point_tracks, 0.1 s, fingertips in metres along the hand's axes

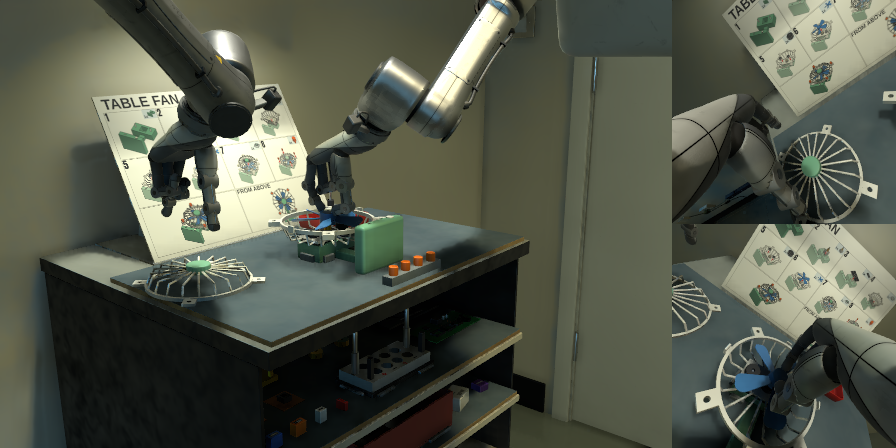R -11 -21 1152, -3 96 28, -73 -21 65, 7, tips 17 34 123, 18 68 124, 7 48 68, -11 47 60. L -207 -14 1008, 2 97 25, 74 16 -66, 73, tips 9 10 133, 16 -112 134, 7 -47 80, -11 -44 71. Camera 346, -2 -97 -25
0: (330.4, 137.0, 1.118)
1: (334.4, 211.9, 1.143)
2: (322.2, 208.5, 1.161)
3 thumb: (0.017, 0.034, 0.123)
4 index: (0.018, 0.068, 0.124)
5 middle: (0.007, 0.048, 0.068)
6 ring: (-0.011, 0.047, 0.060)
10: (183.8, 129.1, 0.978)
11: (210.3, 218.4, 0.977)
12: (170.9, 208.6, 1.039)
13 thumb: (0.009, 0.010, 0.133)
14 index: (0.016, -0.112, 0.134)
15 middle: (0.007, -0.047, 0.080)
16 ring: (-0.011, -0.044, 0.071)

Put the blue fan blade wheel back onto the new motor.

0: (330.5, 137.5, 1.118)
1: (333.7, 212.2, 1.144)
2: (323.0, 209.2, 1.160)
3 thumb: (0.017, 0.034, 0.124)
4 index: (0.018, 0.067, 0.124)
10: (184.8, 139.9, 0.982)
11: (209.0, 228.2, 0.985)
12: (173.9, 219.1, 1.039)
13 thumb: (0.010, 0.001, 0.134)
14 index: (0.016, -0.105, 0.135)
